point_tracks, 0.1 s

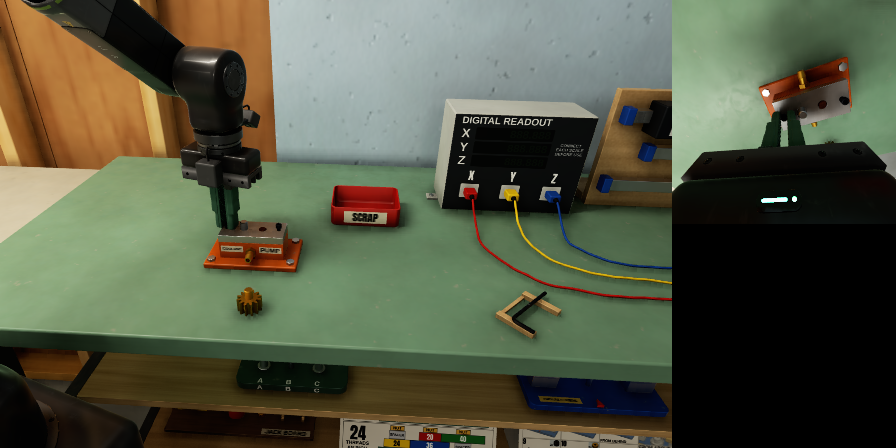R -176 -7 714, -3 87 49, 96 17 -24, 9. Camera 415, 2 -87 -49
0: (219.0, 148.0, 0.655)
1: (218.2, 217.1, 0.717)
2: (234.2, 220.2, 0.710)

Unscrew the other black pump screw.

0: (219.1, 147.6, 0.655)
1: (217.5, 219.0, 0.711)
2: (234.8, 218.0, 0.716)
